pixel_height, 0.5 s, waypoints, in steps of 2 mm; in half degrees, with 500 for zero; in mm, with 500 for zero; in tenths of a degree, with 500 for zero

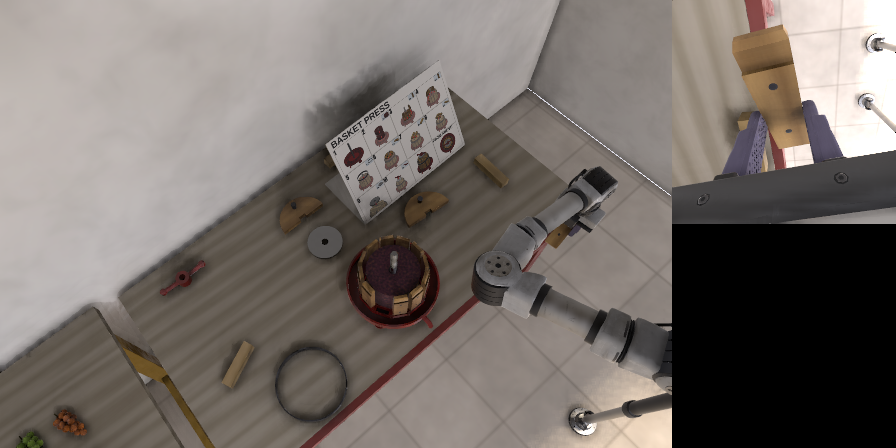R 514 1311 611, -2 100 0, 73 1 -69, 35. Base. Camera 2147, -7 90 44, 100 8 0

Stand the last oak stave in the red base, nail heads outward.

R572239436521491481494 B500500500
